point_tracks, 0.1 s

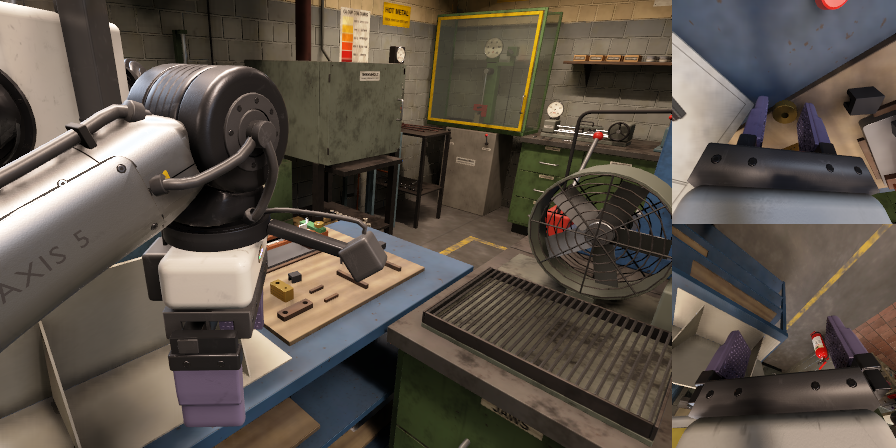R -82 101 314, -3 93 37, 5 37 -93, 94. L -221 154 900, -3 93 37, 3 -37 93, 38. Base. Camera 510, 3 -93 -37
0: (216.1, 206.9, 0.271)
1: (241.1, 311.6, 0.367)
2: (211.4, 412.4, 0.261)
10: (232.0, 243.1, 0.855)
11: (238.6, 285.7, 0.927)
12: (231.8, 299.6, 0.873)
base: (0.000, 0.000, 0.000)

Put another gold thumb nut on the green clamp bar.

10: (231.6, 244.4, 0.857)
11: (238.3, 286.9, 0.928)
12: (231.5, 300.8, 0.874)
